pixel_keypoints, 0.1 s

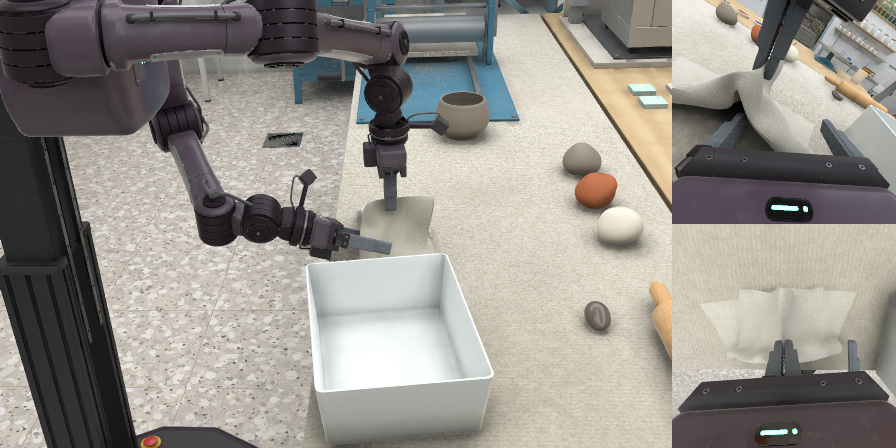R 97 -39 1382, 5 88 48, 3 47 -88, 2. L 72 33 1358, 97 20 15, 13 10 -99, 109. Camera 721, -5 -88 -48

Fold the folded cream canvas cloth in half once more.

R552373500552463498554469502 L481508501554537501541519500
